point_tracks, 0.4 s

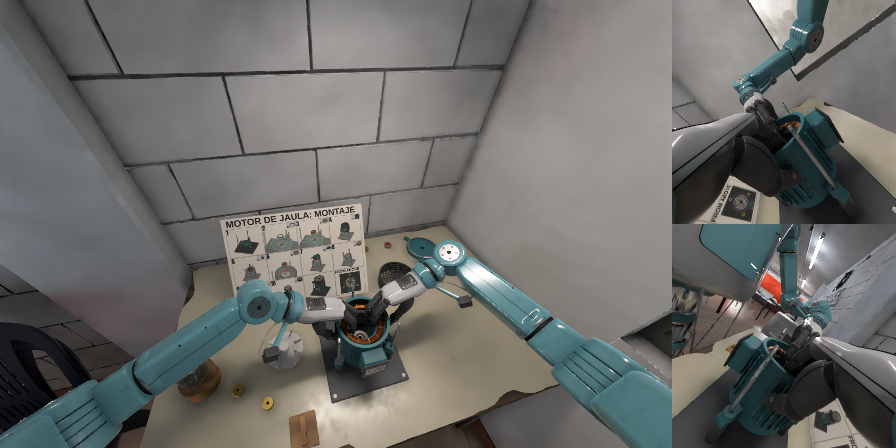R 112 237 548, -33 86 39, -91 -17 -38, 24, tips 18 29 124, 18 67 125, 5 68 126. L 14 254 526, 35 76 55, -90 44 -4, 23, tips 16 -30 124, 21 -68 126, 4 -69 126. Base. Camera 1431, 0 -78 -63
0: (402.8, 283.1, 0.500)
1: (388.2, 320.1, 0.556)
2: (373.2, 320.0, 0.539)
3: (0.018, 0.029, 0.124)
4: (0.018, 0.067, 0.125)
5: (0.005, 0.068, 0.126)
10: (321.3, 302.6, 0.460)
11: (332.7, 335.5, 0.525)
12: (349.3, 326.9, 0.527)
13: (0.016, -0.030, 0.124)
14: (0.021, -0.068, 0.126)
15: (0.004, -0.069, 0.126)
base: (0.000, 0.000, 0.000)

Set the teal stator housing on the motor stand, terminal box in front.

0: (403.5, 283.2, 0.502)
1: (386.1, 320.1, 0.555)
2: (375.9, 320.0, 0.543)
3: (0.019, 0.062, 0.109)
4: (0.020, 0.043, 0.116)
5: (0.005, 0.053, 0.120)
10: (321.1, 301.4, 0.458)
11: (335.0, 333.3, 0.524)
12: (346.4, 327.5, 0.525)
13: (0.020, -0.065, 0.109)
14: (0.020, -0.041, 0.116)
15: (0.005, -0.052, 0.120)
